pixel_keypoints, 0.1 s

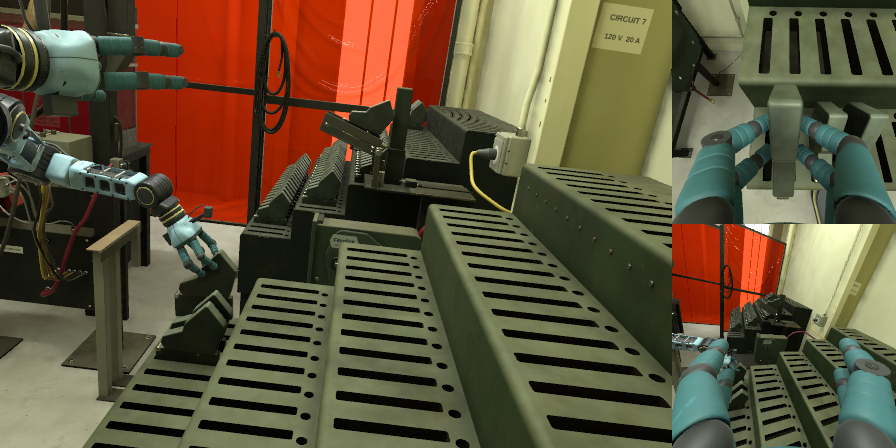R -250 -184 628, 40 -17 90, 91 -2 -41, 112, tips 19 -66 131, 19 66 131, -19 66 131, -19 -66 131. L -307 102 1242, 53 81 24, -4 30 -95, 21, tips 18 19 130, 19 -18 131, -19 -18 131, -19 19 130. Base. Camera 742, 11 -95 -31

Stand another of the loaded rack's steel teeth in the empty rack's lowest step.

R204258494255285495335263494 L342501483370565489373559479t500470484i500541472m500541472r500459472 B500500500
